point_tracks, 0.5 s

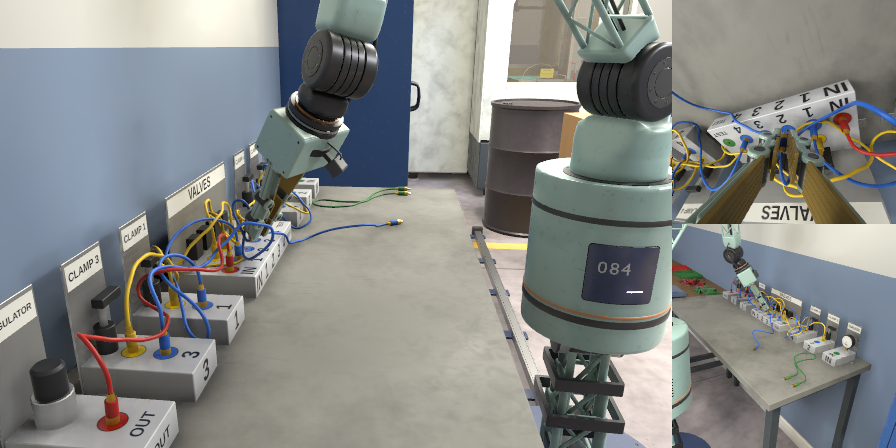R -140 0 987, -43 68 60, -60 28 -75, 12. Camera 1249, -1 -95 -31
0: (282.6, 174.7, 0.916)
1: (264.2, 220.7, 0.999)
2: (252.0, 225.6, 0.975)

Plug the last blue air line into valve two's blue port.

0: (280.8, 176.5, 0.910)
1: (262.8, 222.5, 0.993)
2: (254.4, 225.5, 0.979)
